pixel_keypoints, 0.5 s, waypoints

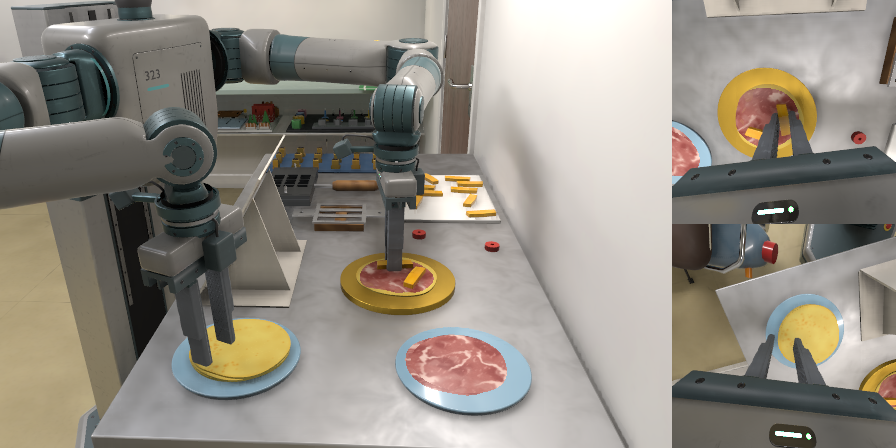R -153 150 707, 5 89 44, 46 -41 79, 36. L 98 61 962, 2 91 41, -4 -40 91, 18. Camera 478, -2 -91 -41

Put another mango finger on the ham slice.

R363553500 L558428487554519493558539482
